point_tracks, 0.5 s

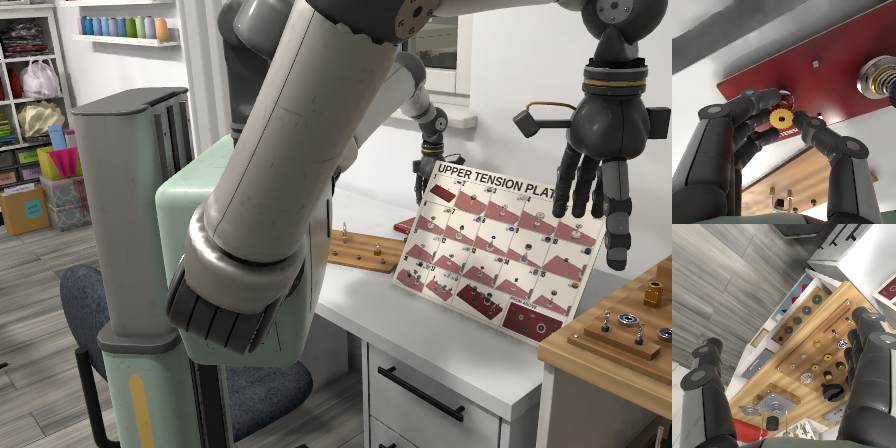R 289 3 674, 4 93 35, 11 -35 93, 126, tips 0 -75 145, 23 74 147, 0 74 147, -23 74 147. L 262 -50 1669, 4 93 36, 22 34 -91, 19, tips 0 17 144, 23 -12 145, 0 -20 147, -23 -11 144. Base. Camera 629, -4 -93 -35
0: (608.4, 118.7, 0.632)
1: (615.8, 252.3, 0.606)
2: (578.1, 204.6, 0.742)
3: (0.000, -0.075, 0.145)
4: (0.023, 0.074, 0.147)
5: (0.000, 0.074, 0.147)
6: (-0.023, 0.074, 0.147)
10: (431.2, 162.5, 1.626)
11: (432.9, 207.0, 1.651)
12: (427.7, 202.5, 1.687)
13: (0.000, 0.017, 0.144)
14: (0.023, -0.012, 0.145)
15: (0.000, -0.020, 0.147)
16: (-0.023, -0.011, 0.144)
base: (0.000, 0.000, 0.000)

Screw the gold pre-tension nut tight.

0: (608.2, 118.7, 0.631)
1: (615.7, 252.4, 0.606)
2: (578.0, 204.6, 0.742)
10: (430.5, 162.6, 1.628)
11: (429.0, 206.3, 1.659)
12: (430.4, 203.5, 1.681)
13: (0.000, 0.010, 0.142)
14: (0.023, -0.013, 0.145)
15: (0.000, -0.012, 0.145)
16: (-0.023, -0.012, 0.145)
